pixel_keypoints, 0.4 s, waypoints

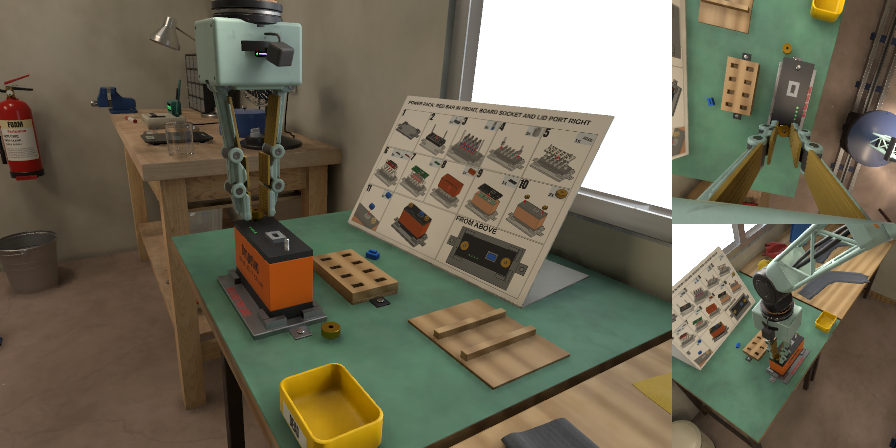R -119 -35 654, -2 94 34, -84 17 -52, 24. Camera 325, 2 -94 -34

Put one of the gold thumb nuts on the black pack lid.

R415343502430467484408466520
